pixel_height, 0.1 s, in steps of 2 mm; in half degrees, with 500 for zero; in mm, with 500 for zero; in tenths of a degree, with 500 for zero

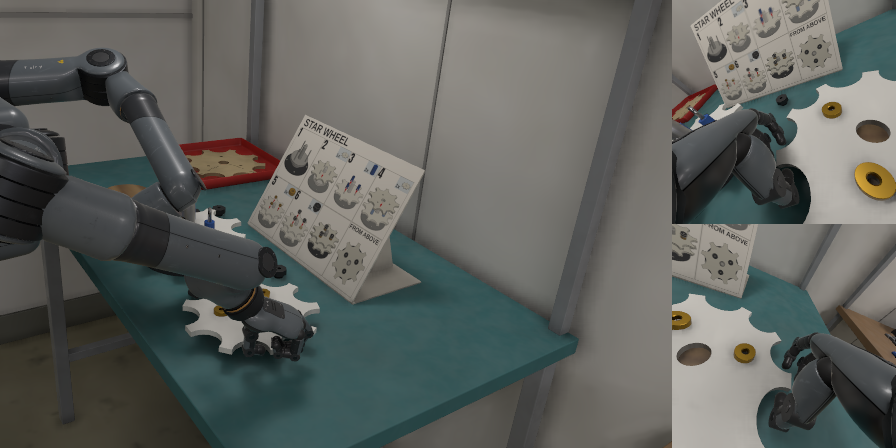R -42 653 904, -4 98 18, 98 0 20, 21, tips 17 21 108, 26 72 109, 6 44 75, -13 40 67. L -179 652 1092, 16 98 -9, -49 0 -87, 21, tips 17 -20 108, 26 -72 109, 6 -44 74, -13 -40 66. Base. Camera 1539, 4 41 91, 100 -9 0

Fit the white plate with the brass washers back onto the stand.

R275353443500500500501t500499500i500500500m500500500r500500500 L212289443500500500500t500500500i500500500m500499499r500500500 B500500500
